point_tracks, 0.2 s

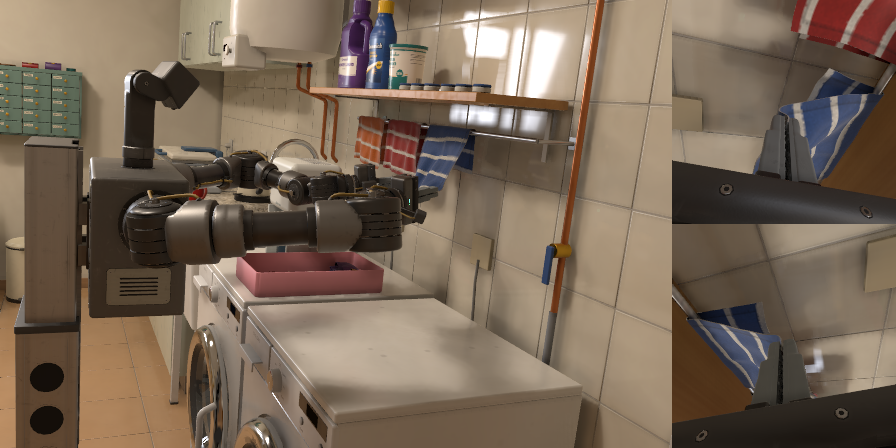R 234 -78 1605, 76 -21 62, 4 96 28, 2. L 173 -113 1766, 97 -12 19, -7 -97 -21, 2. Base. Camera 1375, 8 -98 -18
0: (396.6, 200.4, 1.531)
1: (431.1, 186.7, 1.602)
2: (431.1, 195.3, 1.608)
10: (356.2, 185.5, 1.743)
11: (399.2, 176.8, 1.764)
12: (399.7, 184.8, 1.769)
base: (0.000, 0.000, 0.000)

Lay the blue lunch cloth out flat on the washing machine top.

0: (395.4, 193.9, 1.515)
1: (429.5, 187.2, 1.593)
2: (428.7, 195.7, 1.597)
10: (353.3, 179.2, 1.735)
11: (397.4, 177.3, 1.756)
12: (396.8, 184.8, 1.760)
